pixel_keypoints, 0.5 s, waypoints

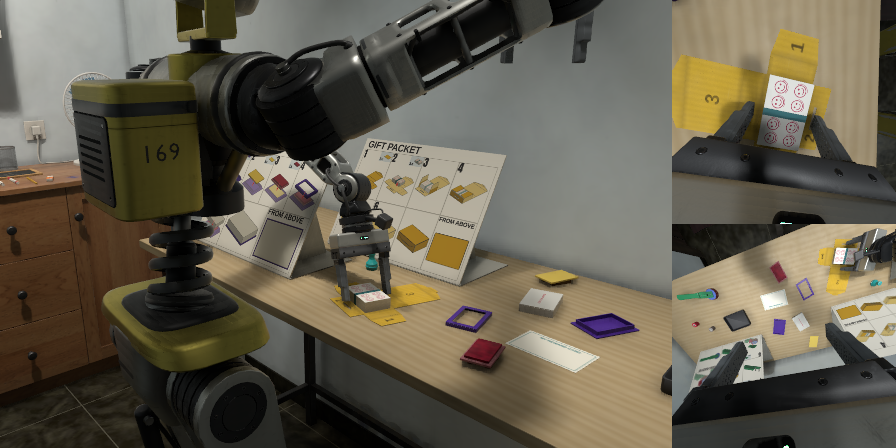R 306 -252 858, 1 96 27, -62 -21 76, 110. L 60 135 1145, 13 99 -3, -92 11 -38, 79. Base. Camera 461, -1 -96 -27

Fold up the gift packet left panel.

R710128500 L517506513494595545538584544 B500500500
